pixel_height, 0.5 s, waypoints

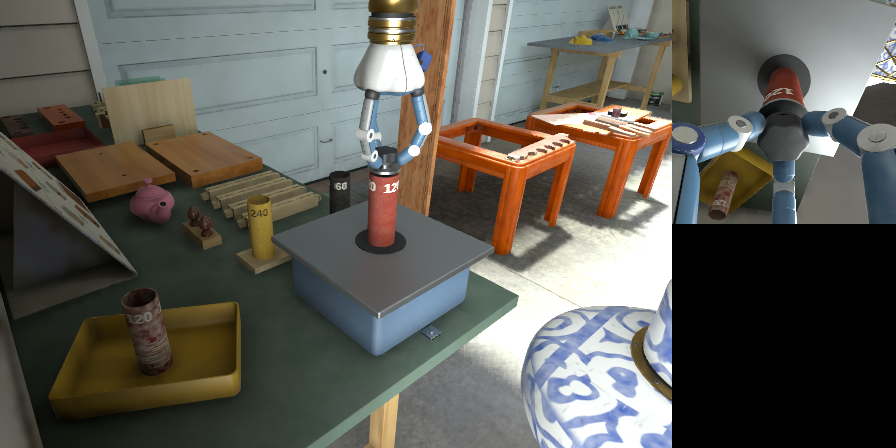R 69 213 610, 0 100 0, 38 0 -93, 31, tips 0 -25 146, 21 12 146, -19 11 146. Camera 357, 0 47 88, 100 0 0

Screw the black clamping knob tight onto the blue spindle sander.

R384153143500621500485t500515494i483487490m517488490
